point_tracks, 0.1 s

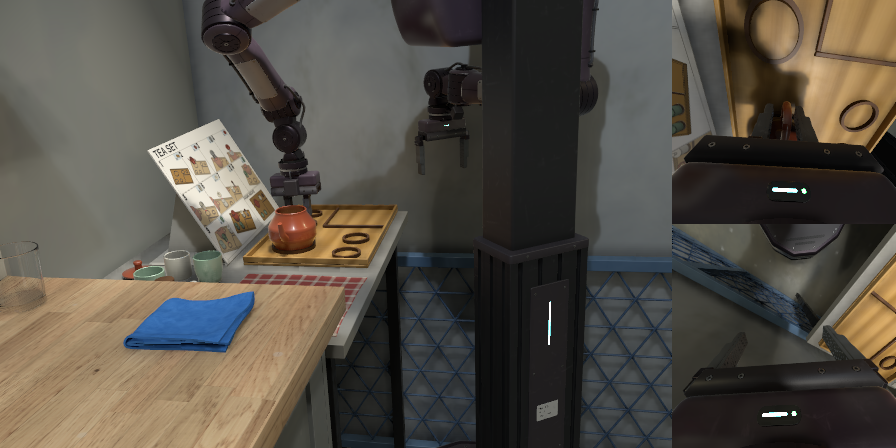R 269 -146 1690, 7 95 30, -93 17 -33, 110. L -85 -3 1602, 10 96 27, 97 -4 -23, 30. Base. Camera 515, -7 -95 -30
0: (440.7, 117.7, 1.655)
1: (464.1, 161.6, 1.712)
2: (419.0, 169.0, 1.669)
10: (293.3, 172.8, 1.570)
11: (309.3, 221.5, 1.596)
12: (289.4, 222.3, 1.608)
base: (0.000, 0.000, 0.000)

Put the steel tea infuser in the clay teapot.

0: (440.9, 117.7, 1.655)
1: (464.3, 161.6, 1.712)
2: (419.2, 169.0, 1.669)
10: (293.0, 168.8, 1.567)
11: (309.2, 217.6, 1.593)
12: (289.1, 218.5, 1.605)
